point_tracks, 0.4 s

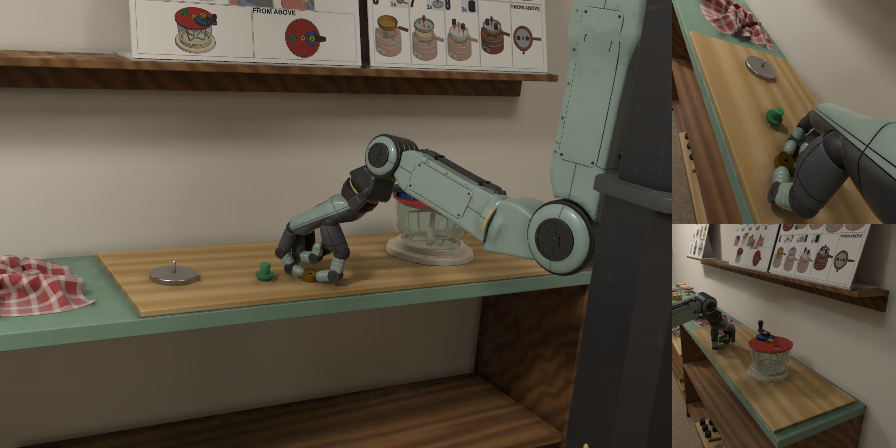R -44 97 1479, -7 96 26, -89 -18 42, 10, tips 23 35 128, 24 76 130, 8 52 83, -13 48 74. Camera 1303, 7 -96 -25
0: (314.3, 211.8, 1.448)
1: (317.4, 281.3, 1.472)
2: (301.9, 277.6, 1.485)
3: (0.023, 0.035, 0.128)
4: (0.024, 0.076, 0.130)
5: (0.008, 0.052, 0.083)
6: (-0.013, 0.048, 0.074)

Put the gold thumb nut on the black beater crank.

0: (318.0, 202.7, 1.449)
1: (318.4, 271.7, 1.476)
2: (308.1, 269.3, 1.484)
3: (0.023, 0.039, 0.127)
4: (0.025, 0.070, 0.128)
5: (0.008, 0.052, 0.078)
6: (-0.013, 0.050, 0.070)
